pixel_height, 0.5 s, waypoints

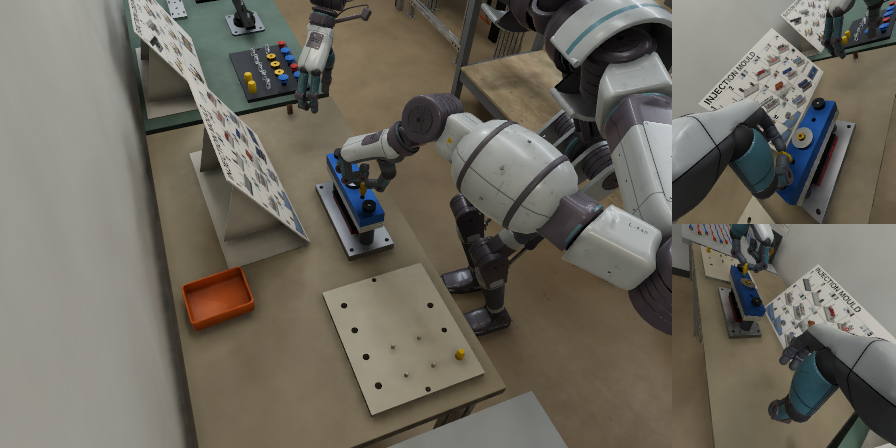R -47 745 1073, -1 100 0, -43 -1 -90, 67, tips 21 14 153, 33 102 155, 9 102 154. L 56 731 725, -3 100 -2, 95 2 -30, 0, tips 25 -44 133, 27 -70 136, 9 -56 79. Base. Camera 885, 0 76 65, 100 0 0

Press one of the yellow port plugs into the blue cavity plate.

R317095141500500500501t500500500i500499500m500500500 L361193135500500502500t501493497i501507497m500500500 B500500500
